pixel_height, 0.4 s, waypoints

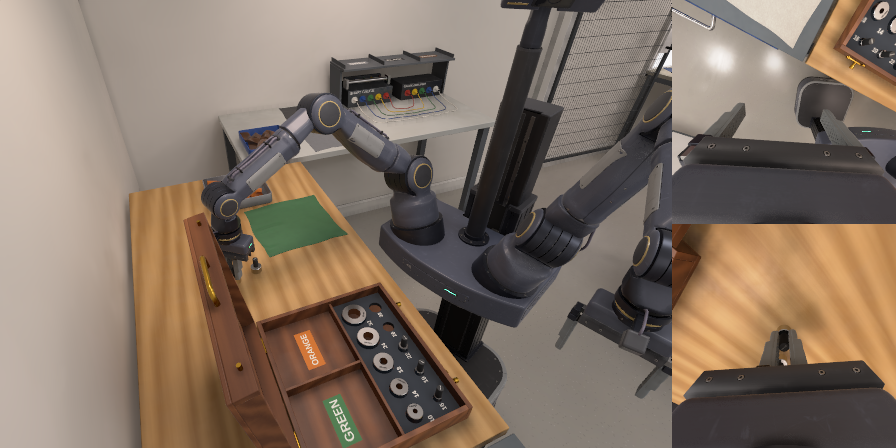R -246 705 726, 0 100 0, -96 0 27, 13. L 438 548 369, 0 100 0, -70 0 71, 110. Base. Camera 772, 1 60 80, 100 -2 0

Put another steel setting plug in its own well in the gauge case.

R251265111500500500487 L599363224 B500500500
